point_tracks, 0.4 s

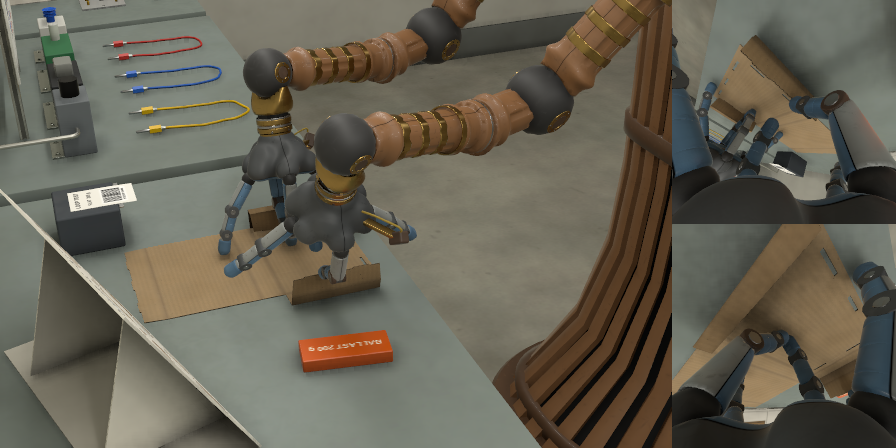R -82 18 1718, 12 96 26, 30 21 -93, 0, tips 0 -4 177, 116 0 176, 0 8 180, -115 0 177. L -23 51 1529, -12 55 83, 30 81 -50, 28, tips 0 24 178, 145 0 158, 0 -24 179, -143 0 161. Base. Camera 847, -4 -88 -47
0: (279.1, 166.3, 1.687)
1: (286.6, 232.0, 1.727)
2: (289.5, 234.6, 1.708)
3: (0.000, -0.004, 0.177)
4: (0.116, 0.000, 0.176)
5: (0.000, 0.008, 0.180)
6: (-0.115, 0.000, 0.177)
10: (329.1, 212.4, 1.430)
11: (324.5, 268.7, 1.517)
12: (315.5, 242.8, 1.541)
13: (0.000, 0.024, 0.178)
14: (0.145, 0.000, 0.158)
15: (0.000, -0.024, 0.179)
16: (-0.143, 0.000, 0.161)
base: (0.000, 0.000, 0.000)

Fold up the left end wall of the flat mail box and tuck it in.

0: (279.6, 171.2, 1.690)
1: (287.2, 236.7, 1.731)
2: (290.1, 239.3, 1.712)
3: (0.000, 0.015, 0.164)
4: (0.115, 0.000, 0.177)
5: (0.000, -0.026, 0.155)
10: (321.5, 199.0, 1.454)
11: (320.8, 261.8, 1.530)
12: (311.5, 238.0, 1.560)
13: (0.000, 0.025, 0.178)
14: (0.146, 0.000, 0.158)
15: (0.000, -0.025, 0.179)
16: (-0.147, 0.000, 0.156)
